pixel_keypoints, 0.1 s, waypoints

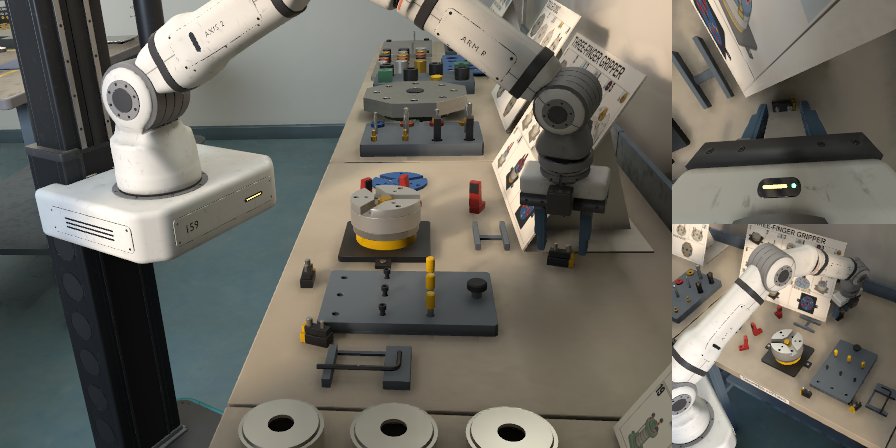R 326 27 1004, 15 81 56, 90 12 -42, 46. Base. Camera 468, -5 -92 -39

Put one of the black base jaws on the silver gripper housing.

R727427502700528502747537503 B501500500
